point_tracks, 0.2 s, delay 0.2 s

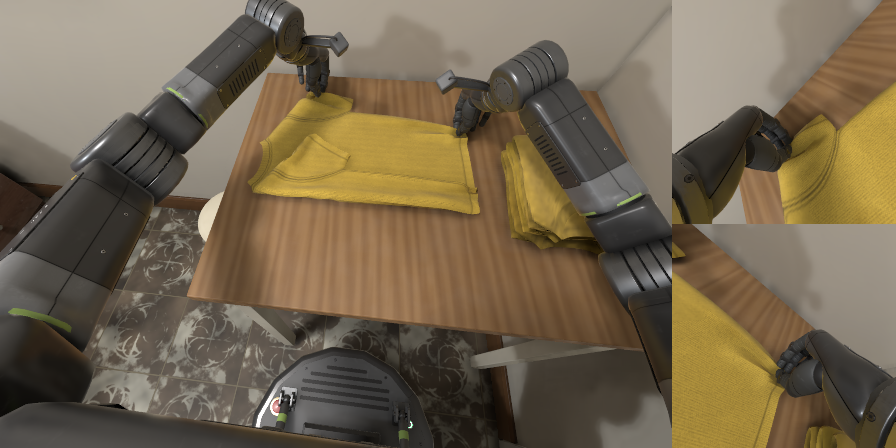R 265 -201 632, 2 48 88, 11 -87 48, 0, tips 16 43 121, 21 58 124, 4 58 125, -12 56 122, -28 57 109. L -42 -304 681, 2 49 87, -35 82 -45, 0, tips 16 -45 122, 21 -57 125, 4 -55 124, -12 -53 122, -28 -55 109. Base. Camera 476, -2 -49 -87
0: (482.6, 77.4, 0.527)
1: (459.7, 132.1, 0.628)
2: (458.9, 125.4, 0.637)
3: (0.016, 0.043, 0.121)
4: (0.021, 0.058, 0.124)
5: (0.004, 0.058, 0.125)
6: (-0.012, 0.056, 0.122)
7: (-0.028, 0.057, 0.109)
10: (312.5, 36.5, 0.576)
11: (315.2, 93.3, 0.677)
12: (318.5, 87.9, 0.686)
13: (0.016, -0.045, 0.122)
14: (0.021, -0.057, 0.125)
15: (0.004, -0.055, 0.124)
16: (-0.012, -0.053, 0.122)
17: (-0.028, -0.055, 0.109)
base: (0.000, 0.000, 0.000)

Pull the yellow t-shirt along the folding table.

0: (485.6, 75.9, 0.516)
1: (461.5, 130.8, 0.618)
2: (460.7, 123.8, 0.627)
3: (0.017, 0.050, 0.118)
4: (0.021, 0.051, 0.122)
5: (0.004, 0.054, 0.124)
6: (-0.012, 0.054, 0.122)
7: (-0.028, 0.056, 0.109)
10: (309.9, 28.7, 0.547)
11: (313.7, 88.7, 0.649)
12: (316.9, 82.9, 0.658)
13: (0.017, -0.054, 0.119)
14: (0.020, -0.050, 0.123)
15: (0.004, -0.053, 0.123)
16: (-0.012, -0.052, 0.122)
17: (-0.028, -0.054, 0.109)
